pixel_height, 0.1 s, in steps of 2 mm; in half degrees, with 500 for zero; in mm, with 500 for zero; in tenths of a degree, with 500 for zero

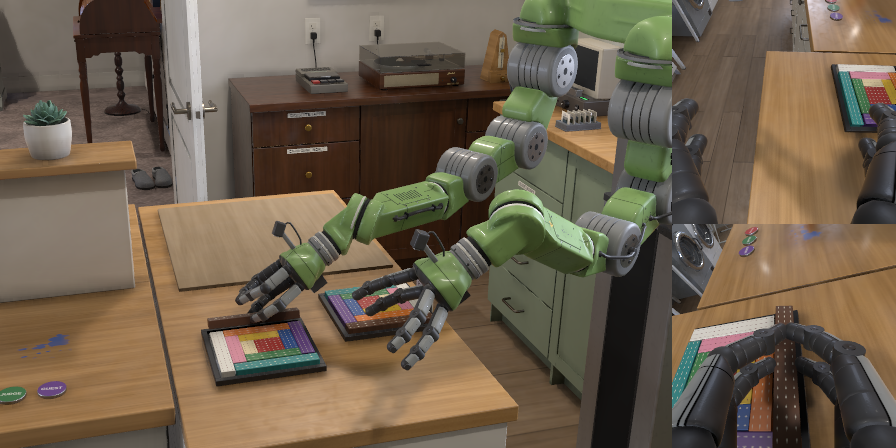R -150 688 1392, -78 52 -34, -26 23 94, 0, tips 18 -3 146, 18 7 146, -18 17 146, -18 -15 146. L 66 604 1151, -79 58 -22, -27 0 96, 126, tips 18 83 141, 18 -83 141, -18 -83 141, -18 83 141. Base. Camera 1641, 0 36 93, 100 0 0

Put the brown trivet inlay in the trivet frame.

R249308474t500516491i500476486m500476489r500525488 L380327518500500500500t500499500i500499500m500500500r500500500 B500500500
